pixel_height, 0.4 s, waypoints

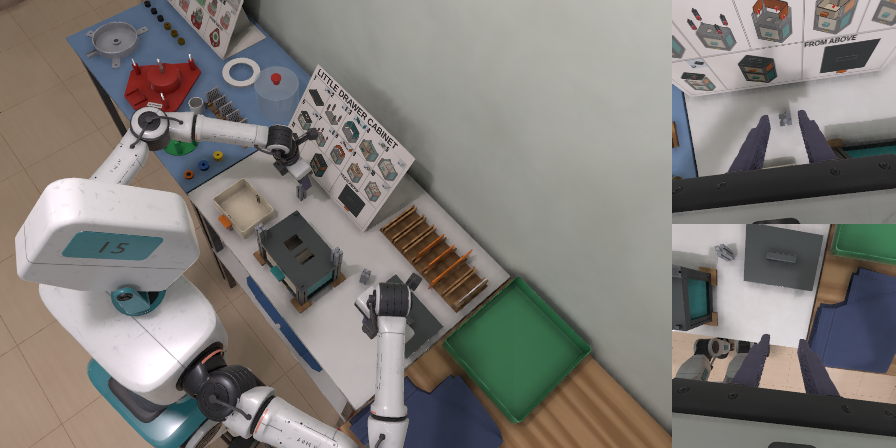R 147 1158 303, 0 100 0, 63 0 -78, 44. L -38 1298 804, 19 97 16, 64 0 -77, 44. Base. Camera 1402, 4 89 45, 100 -5 0

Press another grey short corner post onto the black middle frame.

R374335244500500500500 L300181089500501499500 B500500500
